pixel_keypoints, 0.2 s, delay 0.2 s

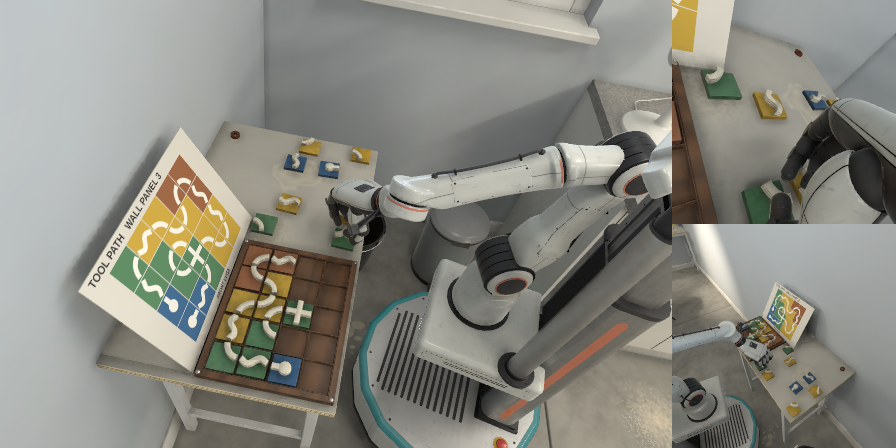R 17 15 1143, -14 60 79, -54 -72 45, 6, tips 25 46 154, 25 86 156, 9 61 105, -14 57 93, -30 56 84. Base. Camera 930, 11 -63 -77

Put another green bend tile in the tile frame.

R515460511511511510504497512t500500501i500501500m500501501r500501500l500500501 B500500500
